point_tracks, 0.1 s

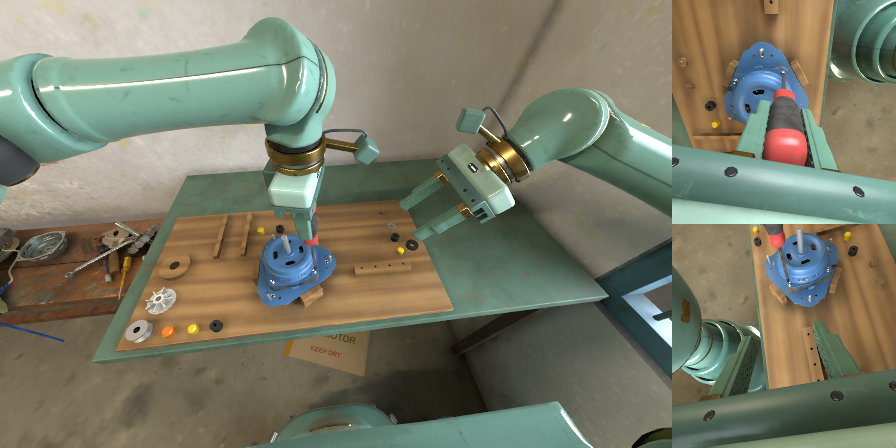R 131 -11 374, -70 53 47, -12 -75 66, 58. L -47 0 371, 0 65 76, -12 75 -65, 29. Base. Camera 522, 0 -66 -75
0: (487.1, 170.0, 0.318)
1: (422.3, 234.4, 0.349)
2: (405.8, 200.3, 0.400)
10: (297.8, 160.9, 0.280)
11: (303.5, 234.9, 0.356)
12: (309.6, 212.5, 0.387)
base: (0.000, 0.000, 0.000)

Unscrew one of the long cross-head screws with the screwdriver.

0: (486.9, 170.0, 0.317)
1: (422.1, 234.4, 0.349)
2: (405.7, 200.2, 0.400)
10: (295.6, 165.2, 0.287)
11: (303.6, 230.1, 0.372)
12: (306.1, 221.0, 0.385)
